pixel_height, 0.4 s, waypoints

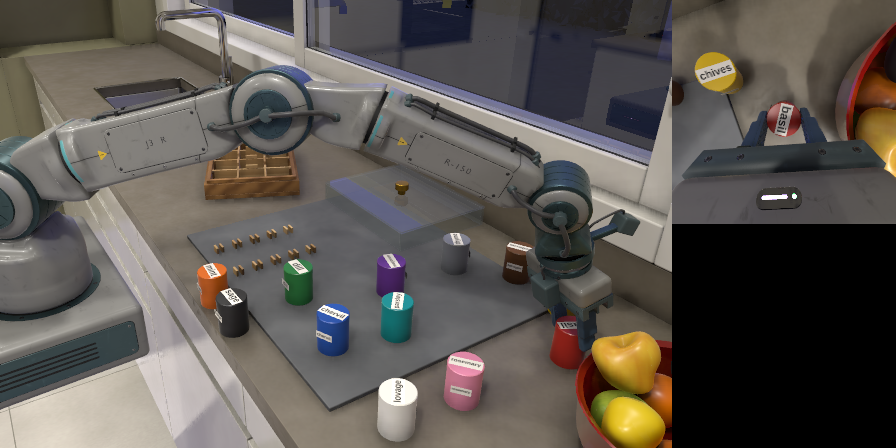R 329 510 663, 29 95 11, 35 0 -94, 45. Base. Camera 563, 0 46 89, 100 0 0

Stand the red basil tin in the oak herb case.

R576308089500500500489 B500500500
